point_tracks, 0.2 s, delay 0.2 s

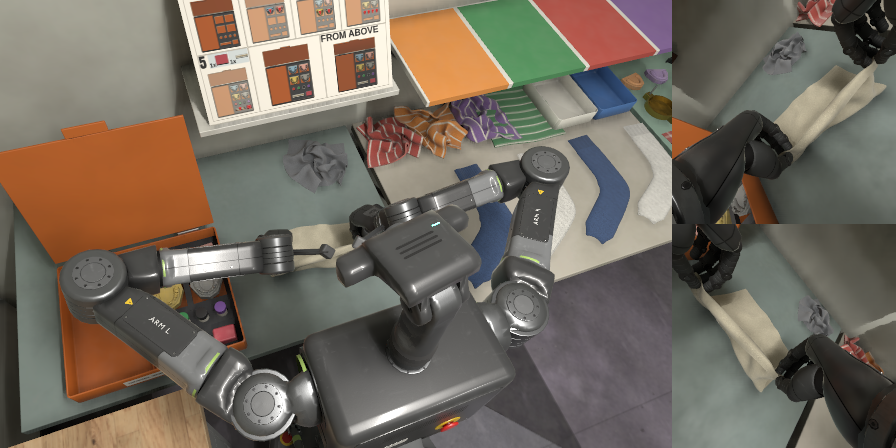R 65 43 1156, 0 59 81, -59 -65 48, 0, tips 14 42 123, 21 55 125, 4 54 124, -13 50 121, -27 52 109. L -121 92 1114, -6 61 79, 9 79 -60, 0, tips 15 -41 123, 21 -57 125, 4 -57 125, -12 -52 122, -27 -55 109. Base. Camera 1901, 7 -51 -86
0: (364.1, 210.3, 1.059)
1: (364.1, 243.4, 1.151)
2: (359.1, 237.9, 1.160)
3: (0.014, 0.042, 0.123)
4: (0.021, 0.055, 0.125)
5: (0.004, 0.054, 0.124)
6: (-0.013, 0.050, 0.121)
7: (-0.027, 0.052, 0.109)
10: (281.8, 232.0, 1.019)
11: (283.4, 266.1, 1.107)
12: (283.2, 258.8, 1.120)
13: (0.015, -0.041, 0.123)
14: (0.021, -0.057, 0.125)
15: (0.004, -0.057, 0.125)
16: (-0.012, -0.052, 0.122)
17: (-0.027, -0.055, 0.109)
base: (0.000, 0.000, 0.000)

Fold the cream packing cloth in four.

0: (363.9, 215.1, 1.067)
1: (364.6, 248.1, 1.158)
2: (359.6, 242.7, 1.168)
3: (0.016, 0.048, 0.121)
4: (0.021, 0.050, 0.124)
7: (-0.028, 0.052, 0.109)
10: (282.9, 236.8, 1.026)
11: (284.4, 271.1, 1.113)
12: (284.2, 264.0, 1.126)
13: (0.016, -0.046, 0.121)
14: (0.021, -0.053, 0.124)
15: (0.004, -0.056, 0.124)
17: (-0.028, -0.055, 0.109)
